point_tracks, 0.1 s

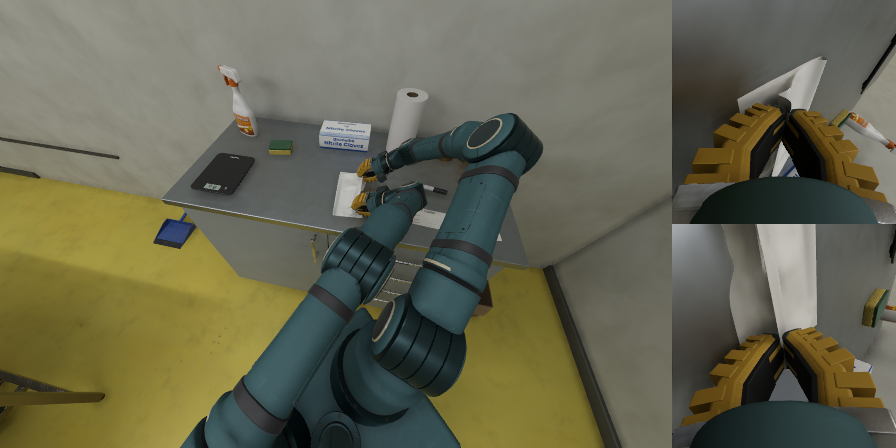R 101 -187 857, -73 23 64, -65 -53 -55, 0. L 75 -57 759, -67 8 74, -65 -54 -54, 0. Camera 607, 0 -60 -80
0: (389.7, 160.6, 0.780)
1: (363.2, 175.2, 0.862)
2: (360.1, 171.8, 0.851)
10: (387.4, 200.5, 0.671)
11: (355.4, 204.2, 0.754)
12: (359.0, 207.6, 0.764)

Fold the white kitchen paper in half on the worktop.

0: (389.7, 160.5, 0.779)
1: (364.3, 176.3, 0.866)
2: (359.0, 170.5, 0.847)
10: (387.4, 200.5, 0.671)
11: (354.2, 202.9, 0.750)
12: (360.2, 208.8, 0.768)
